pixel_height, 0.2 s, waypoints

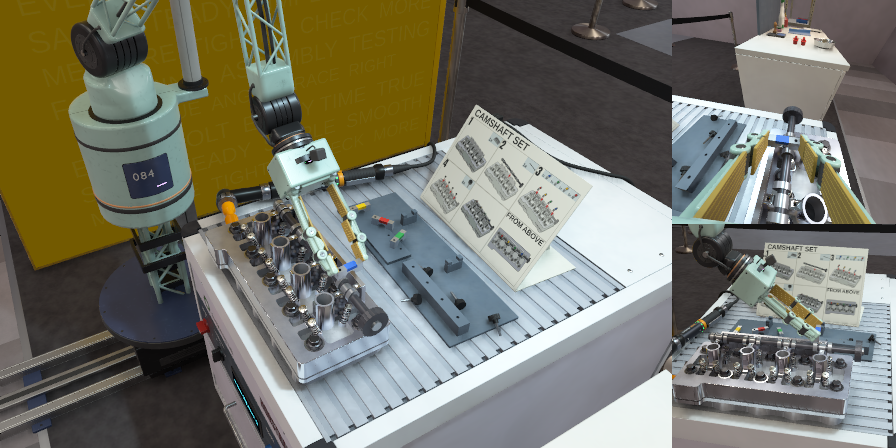R 16 794 876, 42 64 -65, -84 0 -54, 58. Camera 995, 0 63 78, 100 0 0

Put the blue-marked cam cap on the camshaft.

R343267190496506500490
